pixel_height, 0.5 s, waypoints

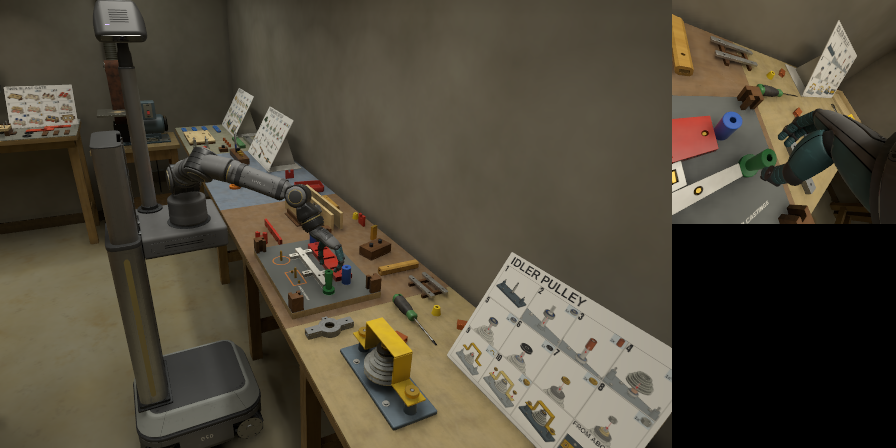R -6 650 1125, -2 100 1, 82 2 -58, 42, tips 13 12 105, 18 67 105, 4 66 106. Base. Camera 765, 1 42 91, 100 -2 0

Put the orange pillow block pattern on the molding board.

R317226183500470500501t500499500i500501500m500501500 B500500500
